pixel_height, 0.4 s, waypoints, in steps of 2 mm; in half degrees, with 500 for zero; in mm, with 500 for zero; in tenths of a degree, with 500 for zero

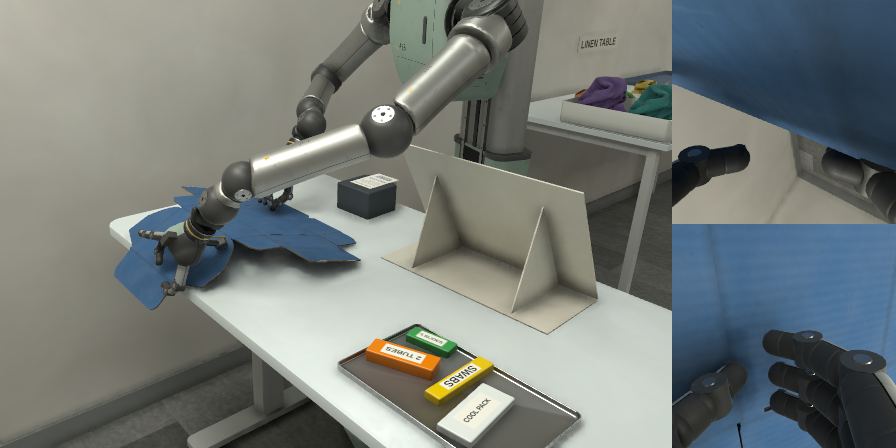R -171 560 1498, -49 76 -43, -56 -66 -51, 14, tips 0 -34 144, 23 -4 142, 0 -3 142, -23 -4 142. L -358 603 1156, -61 76 22, 38 52 -77, 43, tips 0 32 131, 23 -99 132, 0 -28 130, -23 -101 131. Base. Camera 1361, 1 38 92, 100 -2 0

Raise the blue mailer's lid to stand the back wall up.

R264196405498500501486t500515497i500498500m500497500r500499500 L161267386501498499506t500504501i500496497m500500500r500497498 B500500500
